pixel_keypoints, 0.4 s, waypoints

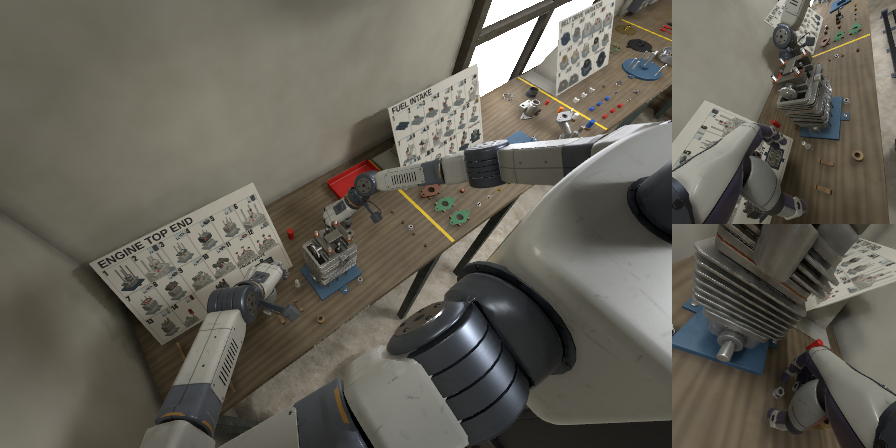R 3 30 1090, 0 54 84, -94 29 -19, 27, tips 15 17 125, 15 74 125, 6 44 74, -10 40 66, -21 39 59. L -149 171 817, 0 54 84, -22 82 -53, 81, tips 15 2 124, 24 -95 125, 6 -95 125, -10 -40 66, -21 -39 59. Base. Camera 950, 0 -54 -84

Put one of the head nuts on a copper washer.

R500482503504511502495514504t501510498i501485498m500500499r500500499l499500499 L431573501432633499447572503t500500500m500500500r500500500l500500499 B500500500
